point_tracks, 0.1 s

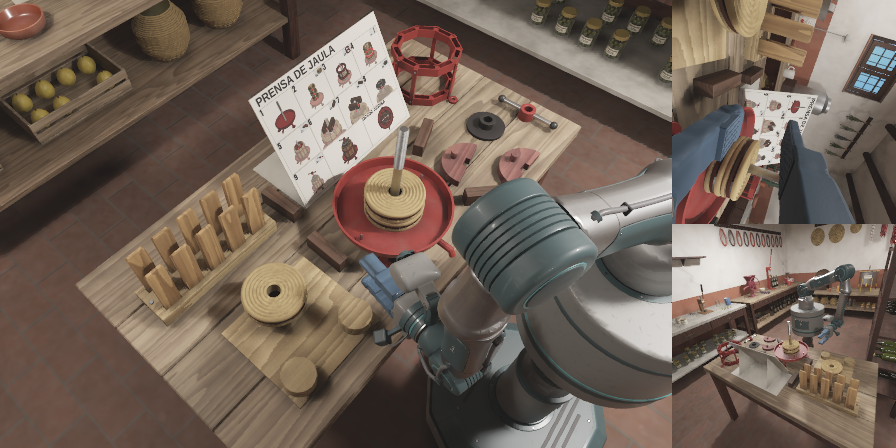R 63 75 970, -55 -61 57, -8 -64 -76, 43. Base. Camera 1029, -1 -55 -83
0: (408.5, 306.9, 0.902)
1: (368.7, 271.9, 0.994)
2: (367.7, 252.6, 0.946)
base: (0.000, 0.000, 0.000)

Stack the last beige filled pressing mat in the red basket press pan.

0: (391.4, 318.4, 0.899)
1: (346.2, 285.8, 0.984)
2: (344.2, 267.8, 0.935)
